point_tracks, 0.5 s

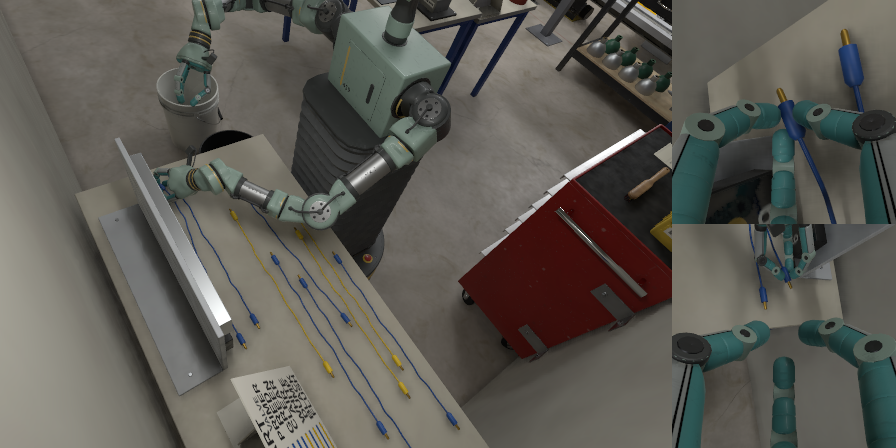R -427 -356 1112, -28 96 9, -91 -23 -35, 26, tips 0 -21 147, 18 10 147, -18 10 147. L -504 -112 1128, -84 4 54, 50 -33 80, 13, tips 0 16 145, 10 -6 144, -14 -8 145. Base. Camera 1018, 20 -53 -83
0: (194.9, 55.7, 1.101)
1: (192.8, 100.4, 1.120)
2: (176.0, 94.9, 1.104)
3: (0.000, -0.021, 0.147)
4: (0.018, 0.010, 0.147)
5: (-0.018, 0.010, 0.147)
10: (186.7, 180.1, 1.064)
11: (164.9, 182.7, 1.142)
12: (155.0, 185.5, 1.115)
13: (0.000, 0.016, 0.145)
14: (0.010, -0.006, 0.144)
15: (-0.014, -0.008, 0.145)
base: (0.000, 0.000, 0.000)

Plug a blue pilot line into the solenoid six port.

0: (194.9, 55.7, 1.101)
1: (192.8, 100.5, 1.120)
2: (176.0, 94.9, 1.104)
10: (190.0, 175.4, 1.057)
11: (167.7, 178.3, 1.134)
12: (158.2, 181.0, 1.109)
13: (0.000, 0.015, 0.145)
14: (0.011, -0.006, 0.145)
15: (-0.012, -0.007, 0.146)
